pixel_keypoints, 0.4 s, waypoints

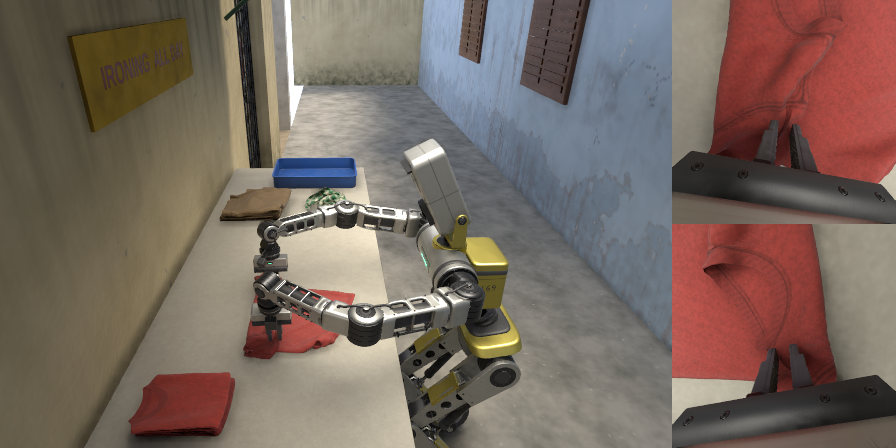R -216 224 1566, 3 96 29, -100 4 -3, 17. L -181 332 1353, 2 80 60, 100 -5 3, 17. Base. Camera 923, -1 -89 -45

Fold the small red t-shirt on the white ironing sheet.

R435549502442597501434598502 L436626502446667502436668502 B500500500
